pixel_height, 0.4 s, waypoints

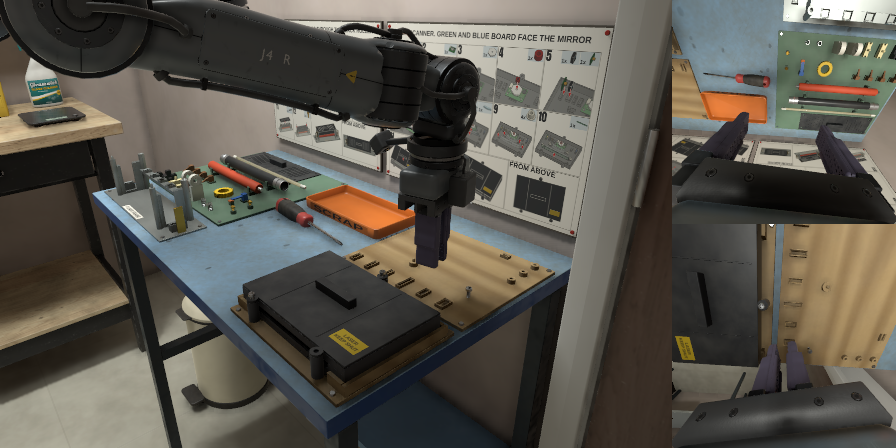R 113 308 576, 0 100 0, 60 0 80, 13. L -164 149 956, 16 98 10, -53 0 85, 94. Base. Camera 385, -1 41 91, 100 3 0

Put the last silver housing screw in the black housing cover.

R475264053500500500500 L250086235
